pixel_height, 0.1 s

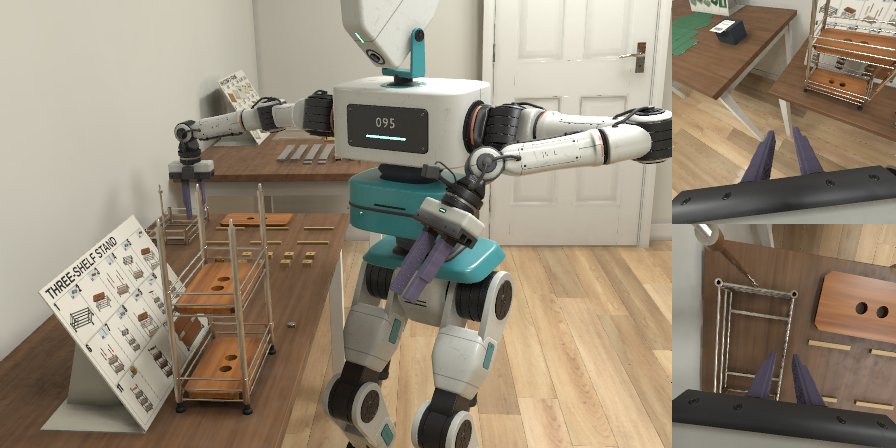R -459 667 2207, 0 100 0, 99 0 -11, 30. L 99 515 1200, -57 77 -30, -47 0 89, 32. Base. Camera 729, -1 31 95, 100 4 0

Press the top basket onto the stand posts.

R196217049500500500500 L404290214 B500500500
